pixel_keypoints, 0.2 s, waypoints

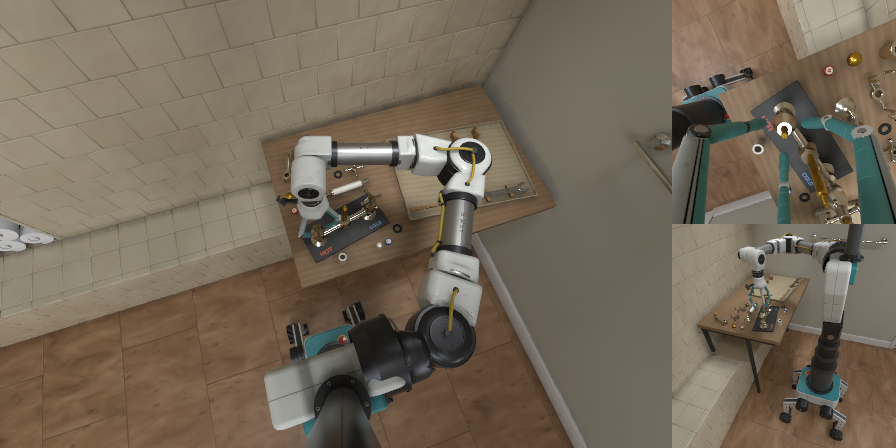R -60 5 965, 0 36 93, 56 -77 30, 56, tips 0 -34 199, 30 17 199, -30 17 199. Base. Camera 1814, 0 -36 -93

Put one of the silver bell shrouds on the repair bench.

R478485535473522530488491532i500500500m500500500 B500501500
